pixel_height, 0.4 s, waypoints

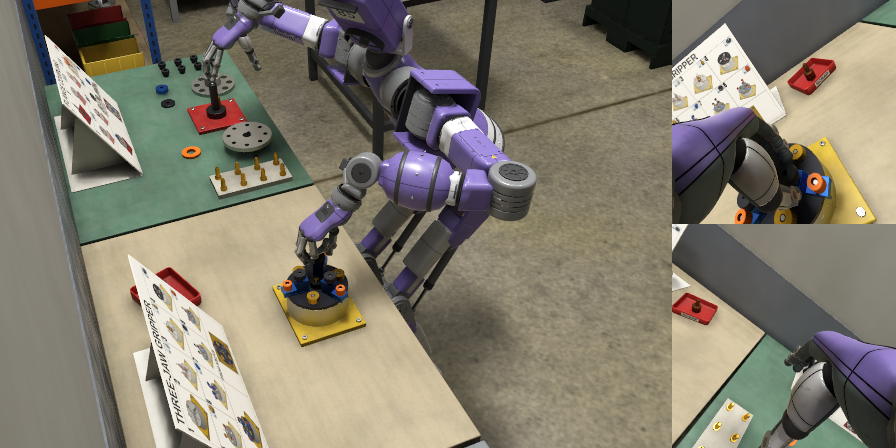R -266 878 1647, 0 100 0, -90 0 -43, 96, tips 15 -12 123, 21 106 124, 4 106 125, -13 107 122. L -62 1086 1214, 0 100 0, 89 -1 45, 31, tips 15 -23 124, 24 -70 125, 6 -70 125, -10 -40 66. Base. Camera 1211, -1 64 77, 100 2 0

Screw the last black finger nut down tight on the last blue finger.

R233071333500500500500 L318253125500395501501t500500500i500500500m500500500r500500499 B500500500
